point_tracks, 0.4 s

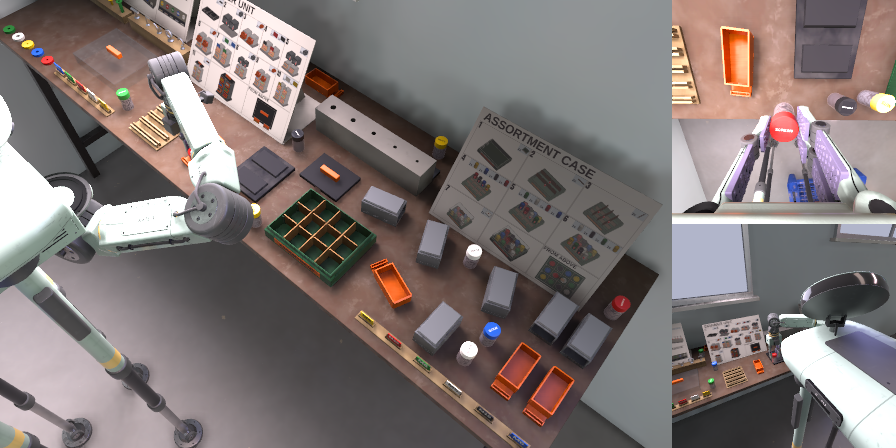R -345 -178 1325, 0 56 83, 75 55 -37, 32. Base. Camera 1143, 0 -56 -83
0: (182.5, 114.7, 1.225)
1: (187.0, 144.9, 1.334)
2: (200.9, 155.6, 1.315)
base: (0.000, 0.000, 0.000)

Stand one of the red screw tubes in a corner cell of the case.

0: (197.2, 112.0, 1.203)
1: (201.4, 143.6, 1.311)
2: (214.0, 153.1, 1.294)
